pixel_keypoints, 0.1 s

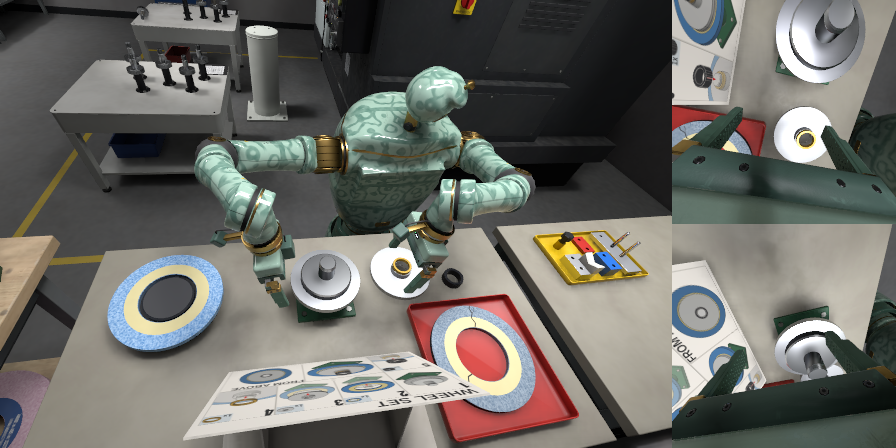R -115 110 632, 10 64 76, -16 -75 65, 110. L 150 93 680, -32 64 70, -16 -76 63, 110. Base. Camera 731, 10 -67 -74

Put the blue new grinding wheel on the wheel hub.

R429526500445620497443537503 L592509500555526500573597500 B498487500
